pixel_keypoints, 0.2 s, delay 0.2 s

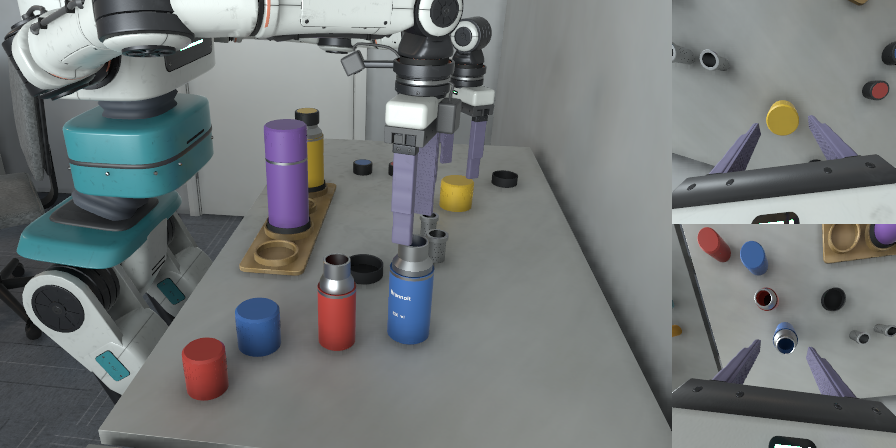R 101 -6 761, 0 90 43, 40 -39 83, 86. L 254 -123 1216, 0 90 43, -37 -40 84, 89. Base. Camera 501, 0 -90 -43

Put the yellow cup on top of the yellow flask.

R582357500564516500587469500 L626331502607404502636429502 B500500500
